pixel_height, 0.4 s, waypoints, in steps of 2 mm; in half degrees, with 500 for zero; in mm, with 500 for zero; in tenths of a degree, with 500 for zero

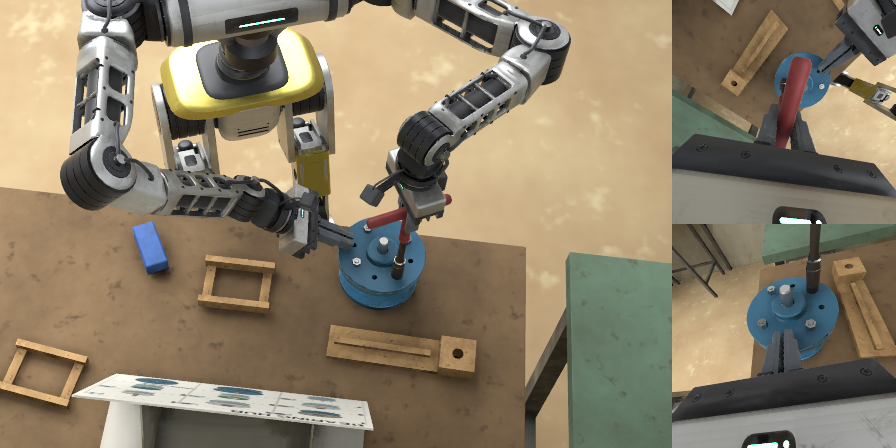R 104 1571 960, 84 55 -1, -1 0 -100, 3. L 191 1404 900, 0 100 0, -37 0 93, 17. Base. Camera 2466, 5 84 53, 100 -6 0

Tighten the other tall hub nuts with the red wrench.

R343241445500500502503 L407217532500516500483 B500500500
